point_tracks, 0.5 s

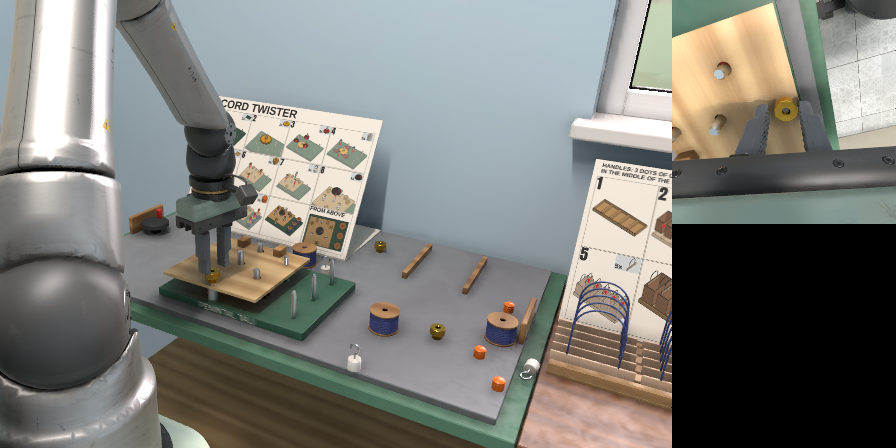R -203 64 992, -5 92 38, -61 27 -74, 30. Base. Camera 539, 5 -93 -38
0: (211.1, 193.5, 0.946)
1: (224.2, 256.8, 1.010)
2: (201.4, 266.3, 0.973)
base: (0.000, 0.000, 0.000)

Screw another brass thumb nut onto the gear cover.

0: (279.8, 190.8, 0.924)
1: (282.8, 252.9, 0.998)
2: (274.5, 269.1, 0.940)
